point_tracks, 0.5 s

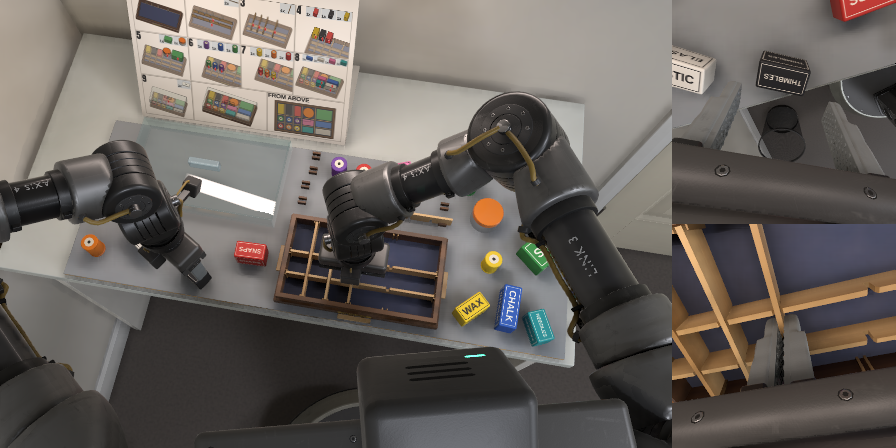R 31 86 1116, 1 35 94, 98 16 -7, 3. L -258 58 1051, 1 35 94, 75 61 -24, 70. Base. Camera 1113, -1 -35 -93
0: (353.3, 250.2, 1.004)
1: (345.9, 270.1, 1.117)
2: (358.7, 272.2, 1.115)
10: (162.9, 233.1, 0.939)
11: (201.0, 274.0, 1.040)
12: (163.9, 240.8, 1.062)
base: (0.000, 0.000, 0.000)

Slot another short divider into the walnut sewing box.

0: (353.7, 250.9, 1.006)
1: (342.8, 270.2, 1.119)
2: (362.6, 273.5, 1.117)
10: (162.9, 233.0, 0.939)
11: (201.0, 273.9, 1.040)
12: (163.9, 240.7, 1.062)
